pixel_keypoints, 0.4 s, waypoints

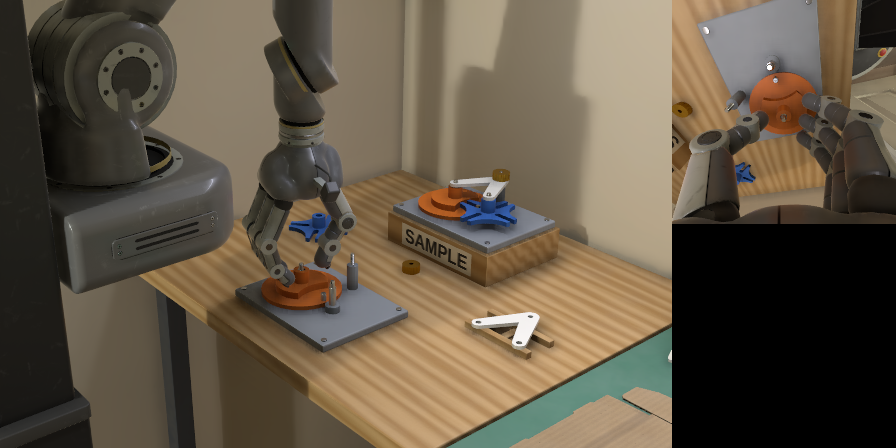R -49 47 1396, -2 90 44, -92 15 -36, 40, tips 0 -33 176, 30 32 178, 0 31 178, -30 31 178. Base. Camera 674, -1 -91 -41

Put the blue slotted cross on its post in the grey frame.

R466403492486517493443528492t500500500i500499500m500501500r500500500 B500500500
